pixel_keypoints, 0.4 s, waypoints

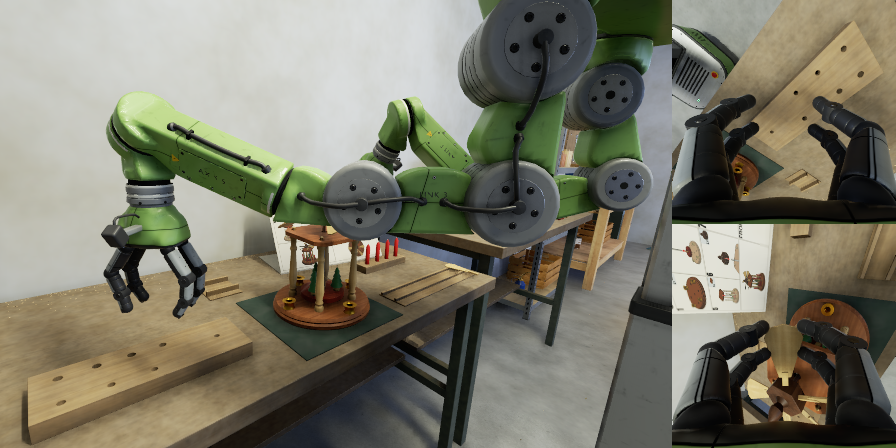R 52 -49 874, -40 73 56, 60 67 -44, 30, tips 18 -23 146, 18 22 146, -18 24 146, -18 -24 146. L -268 116 511, -4 97 22, -100 -6 8, 63, tips 19 39 146, 18 -39 147, -18 -39 147, -18 38 146. Base. Camera 1160, 5 -97 -22

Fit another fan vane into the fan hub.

R540415489516465490524478496t500504499i501493498m501490497r501510498 L319498501301609501349616502t500500500i500500500m500500500r500500500 B500500500
